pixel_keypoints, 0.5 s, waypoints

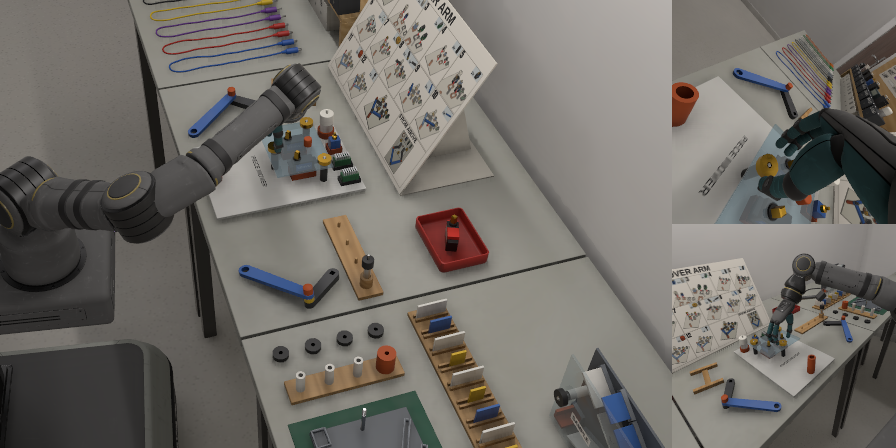R -111 -154 1643, -4 70 71, -27 -69 67, 37, tips 12 15 105, 18 64 106, 3 64 105. Camera 1134, 4 -71 -71

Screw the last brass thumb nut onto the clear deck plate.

R437301506442394507434368504t500499500i500500500m500500500
